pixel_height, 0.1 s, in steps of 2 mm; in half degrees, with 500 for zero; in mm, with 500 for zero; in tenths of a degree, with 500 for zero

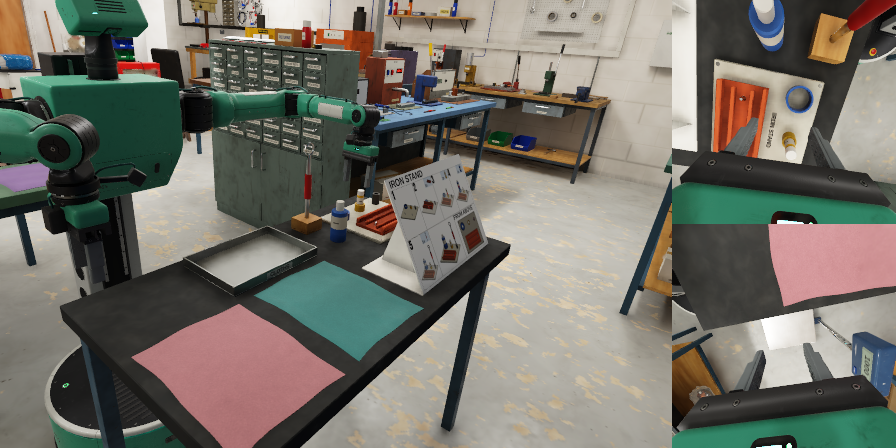R -385 375 624, -1 100 0, 76 0 -65, 56. L 95 436 1368, -6 100 -7, -78 0 62, 74. Base. Camera 1404, 2 40 92, 100 -6 0

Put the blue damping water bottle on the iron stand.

R088266515500500500500 L351181490492497507500 B500500500
